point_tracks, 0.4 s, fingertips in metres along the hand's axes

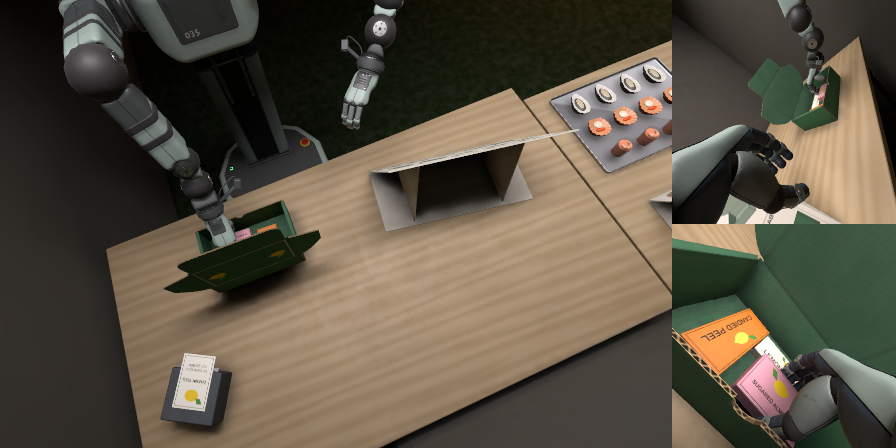R -269 49 980, 7 35 93, 34 87 -35, 50, tips 12 8 105, 18 70 105, 3 71 105, -10 70 102. L 41 -265 912, -4 57 82, 41 -74 53, 31, tips 12 -18 104, 18 -61 105, 3 -61 105, -11 -61 102. Base. Camera 1732, -6 -36 -93
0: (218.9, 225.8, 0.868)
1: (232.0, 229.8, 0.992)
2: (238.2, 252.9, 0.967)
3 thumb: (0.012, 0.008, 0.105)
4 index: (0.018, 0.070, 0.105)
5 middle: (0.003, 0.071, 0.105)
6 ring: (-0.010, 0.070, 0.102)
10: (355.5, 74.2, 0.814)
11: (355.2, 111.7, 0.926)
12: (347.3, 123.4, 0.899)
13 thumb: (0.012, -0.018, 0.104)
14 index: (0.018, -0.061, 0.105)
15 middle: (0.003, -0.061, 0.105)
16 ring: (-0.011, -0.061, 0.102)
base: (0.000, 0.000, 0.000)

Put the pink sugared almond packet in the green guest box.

0: (221.2, 228.3, 0.882)
1: (234.5, 234.4, 1.004)
2: (239.3, 252.3, 0.985)
3 thumb: (0.014, 0.029, 0.102)
4 index: (0.018, 0.057, 0.104)
5 middle: (0.003, 0.066, 0.104)
6 ring: (-0.010, 0.067, 0.102)
